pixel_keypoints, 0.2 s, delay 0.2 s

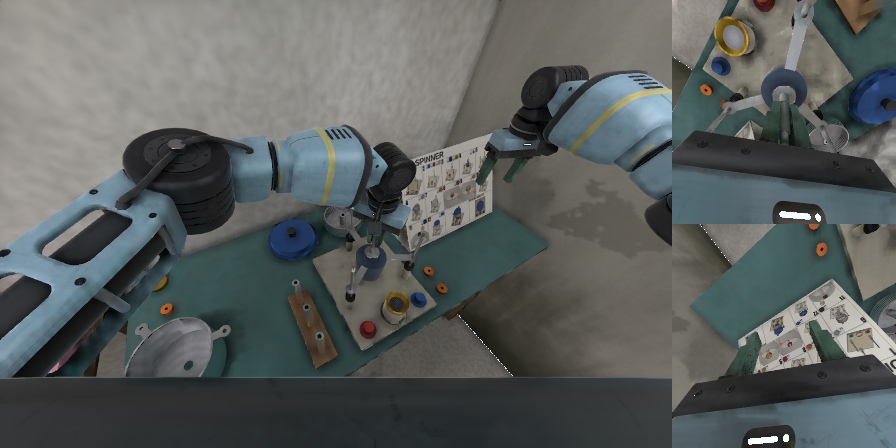R 410 -117 577, 0 67 74, -99 9 -8, 68. L 97 39 557, 0 68 74, -85 -39 36, 12. Base. Camera 633, 0 -67 -74

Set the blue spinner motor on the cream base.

R685363498 L543484543533530532539535540 B500500500
